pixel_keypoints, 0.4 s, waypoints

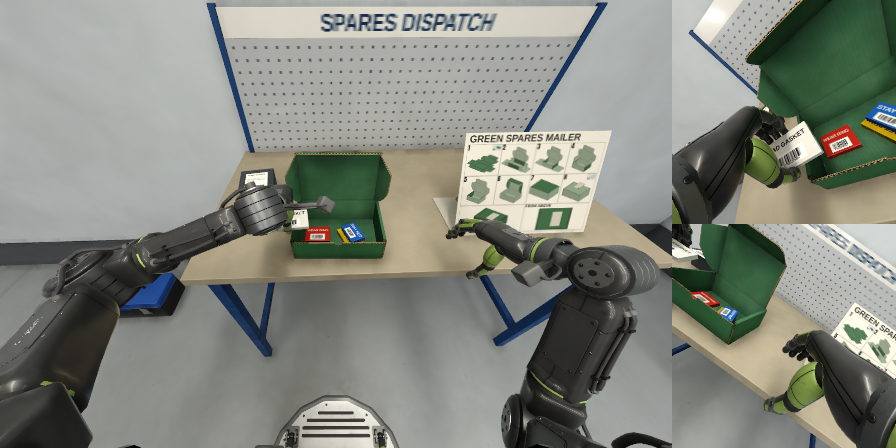R 283 67 504, -21 49 85, -21 -87 45, 79, tips 15 0 125, 21 94 125, 4 94 125, -13 95 122, -28 96 107. L -121 -17 568, -4 49 87, 13 87 -48, 52, tips 15 -11 124, 22 -78 126, 4 -78 125, -13 -78 122, -27 -72 109. Base. Head 0 45. Camera 529, 0 -70 -71

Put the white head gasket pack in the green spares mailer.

R670506500635577497614511503t500500500i500500500m500500500r500501500l500500500 L475446530480502537480473521t502469494i499516497m501509498r500503499l500499500 B500500500
